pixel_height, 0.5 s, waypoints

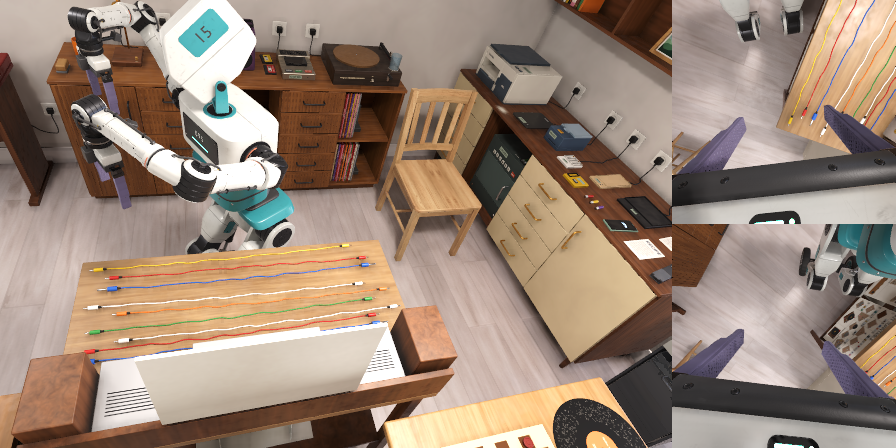R -644 809 1235, 0 100 0, 68 0 -73, 128. L -501 867 881, 0 100 0, 68 0 -73, 128. Base. Camera 1151, 11 71 69, 99 -16 0

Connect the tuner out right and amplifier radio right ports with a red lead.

R106100343500500500500 L115188286500500500500 B501500533
